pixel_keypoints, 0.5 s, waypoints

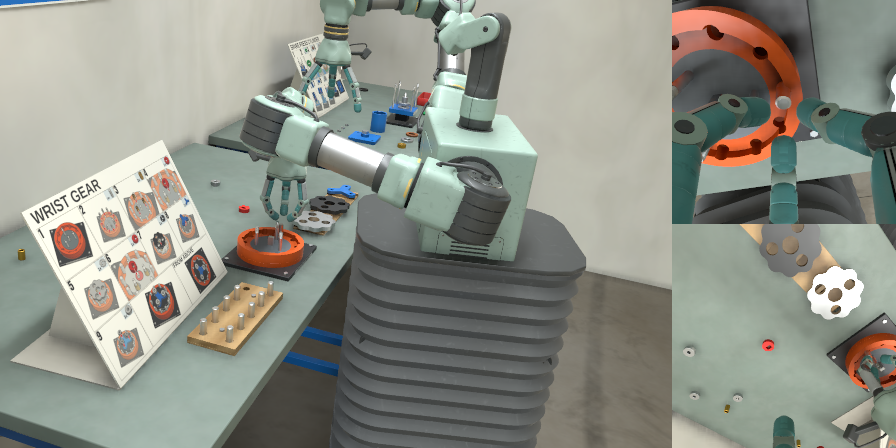R -16 -306 1686, -10 92 39, -4 39 -92, 142, tips 0 -82 147, 71 41 147, -71 41 147. L -118 -25 1534, -11 91 39, -1 -40 92, 21, tips 0 18 147, 16 -9 147, -16 -9 147. Base. Camera 676, 11 -91 -39

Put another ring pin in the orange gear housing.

R497241500 L449402434445476438444489432t500500500i500500500m500500500 B500500500
